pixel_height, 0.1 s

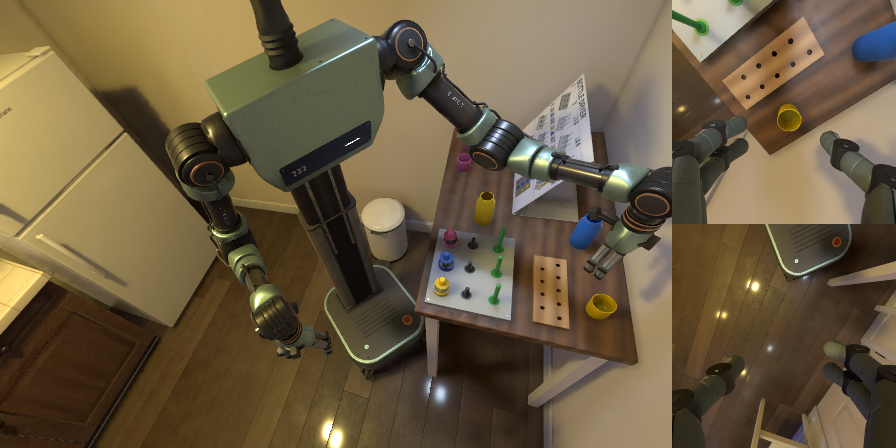R -268 837 258, 0 100 0, 99 0 15, 72, tips 0 -45 146, 12 44 146, -12 44 146. L 460 770 391, 1 100 0, 84 -1 54, 67, tips 0 43 146, 12 -41 147, -12 -41 147. Base. Camera 994, -18 77 61, 97 23 0

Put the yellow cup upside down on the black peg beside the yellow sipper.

R308350157500500500501t500501500i500500500m500500500 L625265229500501500502t500500500i500498500m500499500 B500500500
